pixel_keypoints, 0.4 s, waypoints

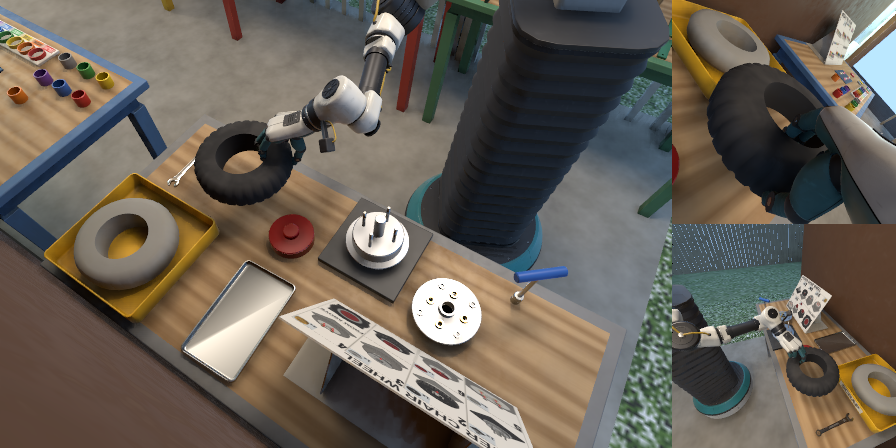R -128 -152 967, -19 49 85, -98 -15 -14, 48, tips 15 16 124, 24 79 126, 7 80 126, -10 43 56, -22 41 51. Base. Camera 887, -1 -51 -86

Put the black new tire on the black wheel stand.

R447302413451369423427360422t504535490i498481496m499481494r500500500l500500500 B500500500
